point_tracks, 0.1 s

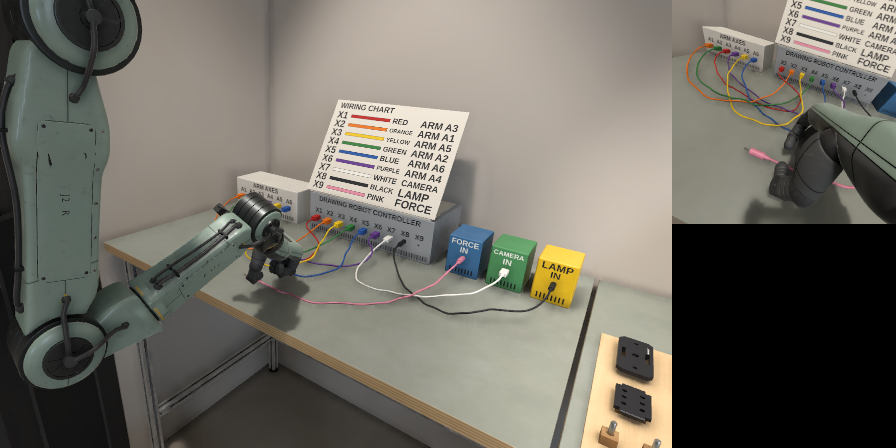R -163 122 970, -34 78 53, 58 -27 77, 13, tips 22 34 129, 23 79 131, 8 53 89, -14 48 79. Base. Camera 493, 4 -93 -36
0: (278.8, 236.1, 0.907)
1: (259.6, 278.1, 0.957)
2: (269.7, 272.9, 0.983)
3: (0.022, 0.034, 0.129)
4: (0.023, 0.079, 0.131)
5: (0.008, 0.053, 0.089)
6: (-0.014, 0.048, 0.079)
base: (0.000, 0.000, 0.000)

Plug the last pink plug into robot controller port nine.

0: (276.9, 235.7, 0.911)
1: (258.1, 277.4, 0.962)
2: (268.1, 272.4, 0.987)
3: (0.022, 0.035, 0.129)
4: (0.023, 0.078, 0.131)
5: (0.007, 0.052, 0.089)
